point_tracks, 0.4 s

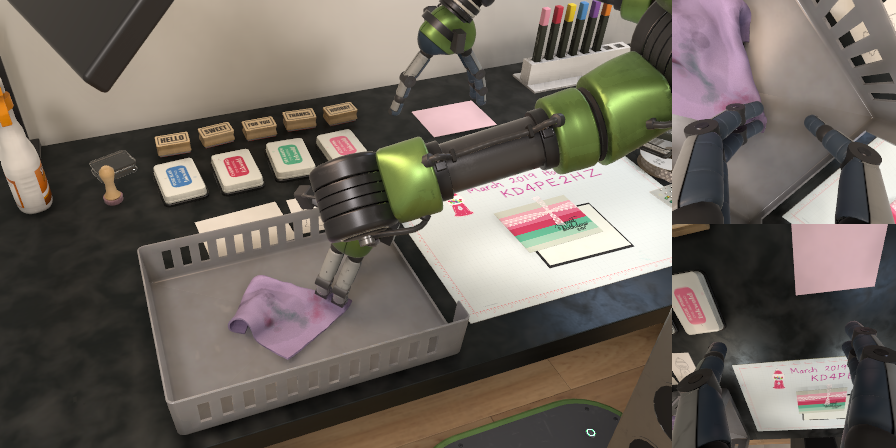R 166 -202 1072, -2 77 64, 95 -19 26, 126, tips 0 -75 146, 12 74 147, -12 74 147. L 13 65 858, -16 61 77, 44 -65 61, 45, tips 0 32 146, 12 -30 147, -12 -30 147. Camera 623, 0 -77 -63
0: (446.5, 28.2, 0.995)
1: (395.6, 105.5, 1.053)
2: (477.2, 92.5, 1.091)
3: (0.000, -0.075, 0.146)
4: (0.012, 0.074, 0.147)
5: (-0.012, 0.074, 0.147)
10: (362.6, 215.9, 0.766)
11: (355.3, 256.3, 0.878)
12: (333.5, 291.2, 0.838)
13: (0.000, 0.032, 0.146)
14: (0.012, -0.030, 0.147)
15: (-0.012, -0.030, 0.147)

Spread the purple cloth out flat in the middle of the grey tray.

0: (446.5, 28.2, 0.995)
1: (395.6, 105.4, 1.053)
2: (477.1, 92.5, 1.091)
10: (386.2, 207.0, 0.780)
11: (376.0, 247.5, 0.892)
12: (355.7, 281.4, 0.853)
14: (0.012, -0.031, 0.147)
15: (-0.012, -0.029, 0.147)
